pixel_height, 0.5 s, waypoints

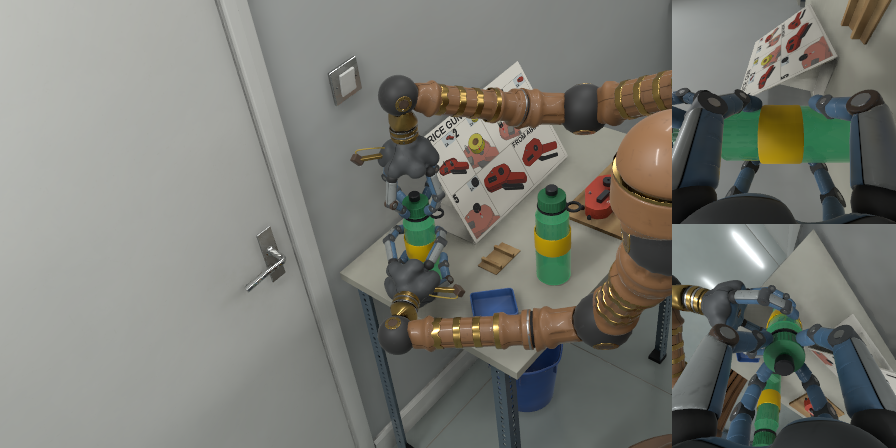R -39 1119 1371, -1 100 -1, 68 1 73, 52, tips 0 -35 178, 36 1 178, 0 37 178, -36 0 178. L -38 1246 1372, 27 0 96, 68 71 -19, 96, tips 0 60 178, 55 1 178, -2 -56 178, -59 -2 178. Base. Camera 1363, -13 64 76, 98 19 0

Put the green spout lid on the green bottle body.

R414202244501501500507t500497501i503500501m500503500r497500500 L421243117501500500485t500487497i485489496m511515495r515512497 B500500500
